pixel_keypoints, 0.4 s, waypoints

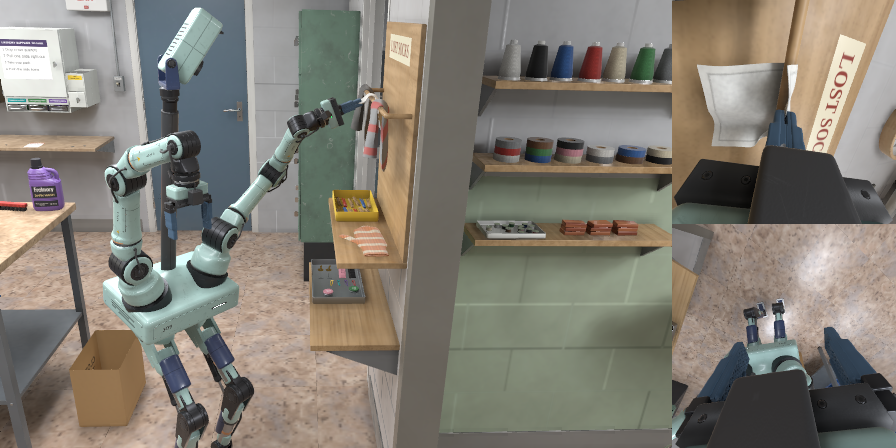R -382 13 1404, -3 93 36, -67 25 -70, 94. L 77 -421 1859, 92 -38 7, -33 -87 -36, 2. Camera 1712, 3 -93 -36

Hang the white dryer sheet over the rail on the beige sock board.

R351440500 L488352507519332508520337506
